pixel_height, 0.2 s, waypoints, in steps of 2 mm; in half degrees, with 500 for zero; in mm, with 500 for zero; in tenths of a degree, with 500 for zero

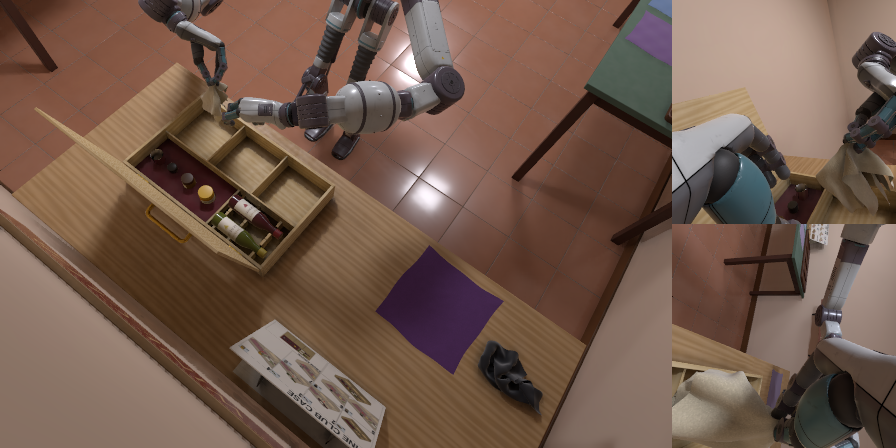R -293 1080 942, 15 58 -80, 98 0 18, 0, tips 19 49 153, 30 66 156, 6 59 153. L -184 1073 796, -41 86 30, 91 39 14, 50, tips 21 -23 153, 30 -93 154, 6 -93 155. Base. Camera 2197, 7 91 40, 100 -8 0

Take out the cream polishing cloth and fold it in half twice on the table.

R213078559500495500500t503514496i499489497m500499500 L240116564502504501501t500500500i500500500m500500500
